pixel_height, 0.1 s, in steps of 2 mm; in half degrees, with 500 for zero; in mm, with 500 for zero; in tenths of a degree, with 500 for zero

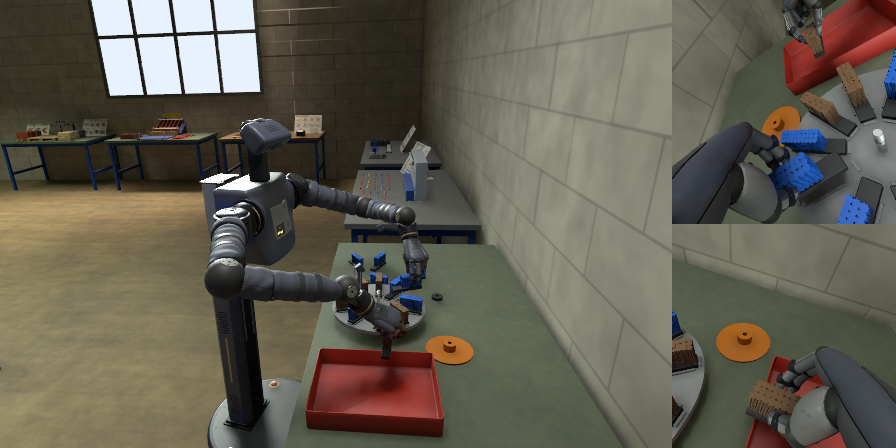R 130 704 1051, 8 93 36, 98 1 -22, 17, tips 15 30 124, 24 62 125, 7 62 125, -10 43 56, -22 42 51. L 248 689 1365, 1 100 0, -21 0 98, 17, tips 14 -31 124, 23 -63 125, 5 -63 125, -10 -42 56, -22 -42 51. Base. Camera 1645, -1 33 94, 100 3 0

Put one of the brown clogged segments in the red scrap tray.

R385344457500490500485t504527490i497486495m499486494r500500500l500500500 L410282468499501500485t503466484i497519492m500518492r500500500l501500500 B500500500
